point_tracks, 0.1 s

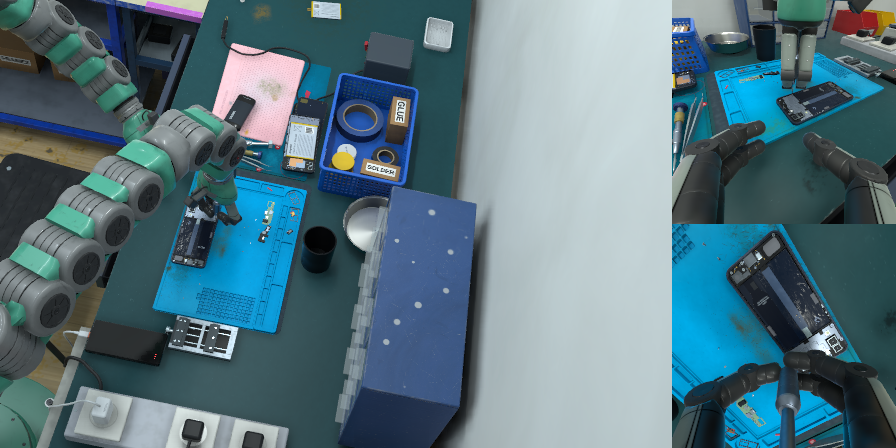R -251 -19 1746, -13 54 83, -75 -60 28, 2, tips 0 -11 129, 12 7 131, -12 10 131. L -344 -114 1779, 59 78 21, -64 61 -47, 40, tips 0 29 145, 12 -28 146, -12 -28 147. Camera 1531, 13 -53 -84
0: (216.9, 181.1, 1.647)
1: (220.1, 217.4, 1.743)
2: (212.6, 211.0, 1.749)
3: (0.000, -0.011, 0.129)
4: (0.012, 0.007, 0.131)
5: (-0.012, 0.010, 0.131)
10: (140.2, 125.2, 1.754)
11: (165.4, 178.2, 1.765)
12: (185.7, 162.2, 1.794)
13: (0.000, 0.029, 0.145)
14: (0.012, -0.028, 0.146)
15: (-0.012, -0.028, 0.147)

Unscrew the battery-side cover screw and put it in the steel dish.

0: (217.4, 181.7, 1.650)
1: (221.0, 216.2, 1.749)
2: (212.3, 212.8, 1.751)
3: (0.000, -0.008, 0.128)
4: (0.012, 0.004, 0.130)
5: (-0.012, 0.009, 0.129)
10: (140.2, 125.3, 1.754)
11: (165.4, 178.2, 1.765)
12: (185.7, 162.2, 1.794)
